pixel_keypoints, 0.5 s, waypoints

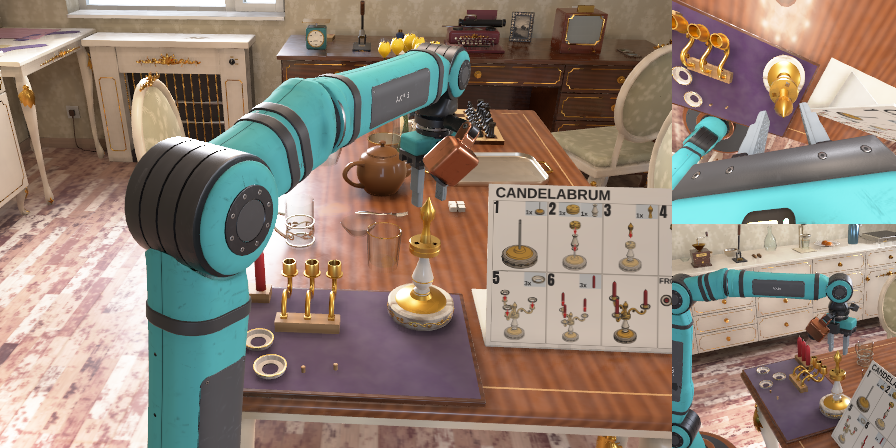R 167 -50 1108, 0 89 46, 85 -23 46, 44. Camera 730, 0 -89 -46

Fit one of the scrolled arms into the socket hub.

R568344478551445484576438474
